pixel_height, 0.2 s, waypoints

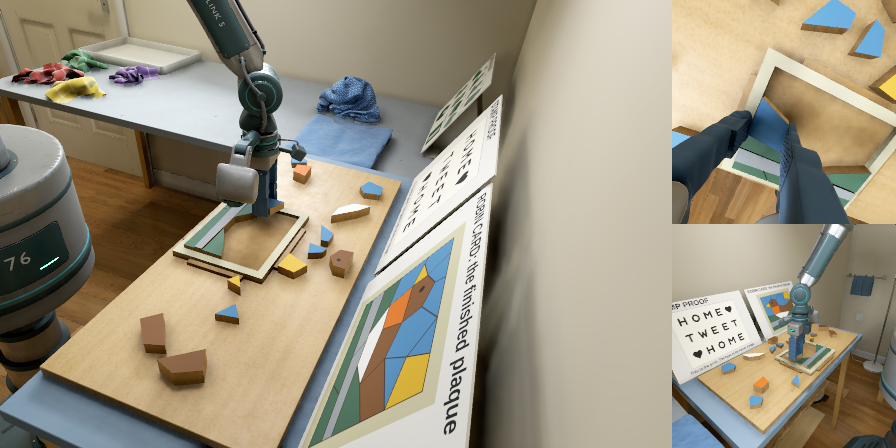R -109 497 734, 0 100 0, -18 0 -98, 41. Camera 554, 5 58 81, 100 -9 0

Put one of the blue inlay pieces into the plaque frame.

R260209052500500500497
